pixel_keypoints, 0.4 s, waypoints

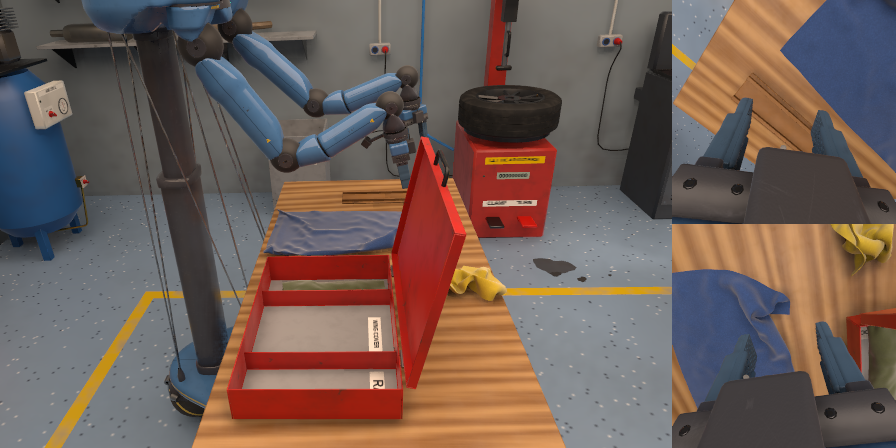R 202 -131 1502, 25 86 44, -3 46 -89, 61. L 274 -281 1770, 19 88 44, -86 37 -35, 60. Base. Camera 834, -4 -89 -45

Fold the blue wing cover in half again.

R559424531566468531568487528 L572369526 B500500500
